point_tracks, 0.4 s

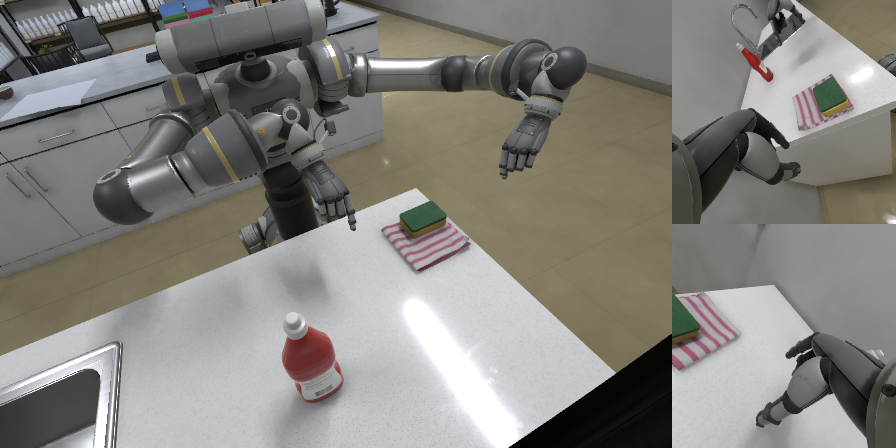R 6 -19 665, 15 72 68, 56 51 -65, 54, tips 12 -6 104, 12 85 105, 5 37 62, -8 34 56, -17 33 50. L 367 -114 705, 15 71 68, 72 -55 42, 12, tips 13 -22 104, 13 -57 106, 6 -36 62, -8 -33 56, -18 -33 50. Camera 1502, -15 -72 -68
0: (328.5, 162.8, 0.583)
1: (328.0, 204.5, 0.689)
2: (349.2, 222.7, 0.641)
3: (0.012, -0.006, 0.104)
4: (0.012, 0.085, 0.105)
5: (0.005, 0.037, 0.062)
6: (-0.008, 0.034, 0.056)
7: (-0.017, 0.033, 0.050)
10: (522.0, 116.0, 0.623)
11: (512.3, 165.4, 0.712)
12: (504.6, 172.7, 0.698)
13: (0.013, -0.022, 0.104)
14: (0.013, -0.057, 0.106)
15: (0.006, -0.036, 0.062)
16: (-0.008, -0.033, 0.056)
17: (-0.018, -0.033, 0.050)

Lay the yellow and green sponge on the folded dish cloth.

0: (325.6, 163.1, 0.581)
1: (325.4, 205.0, 0.687)
2: (346.7, 223.2, 0.638)
3: (0.012, -0.007, 0.104)
4: (0.012, 0.086, 0.105)
10: (522.2, 116.1, 0.623)
11: (512.4, 165.5, 0.712)
12: (504.9, 172.7, 0.699)
14: (0.013, -0.056, 0.106)
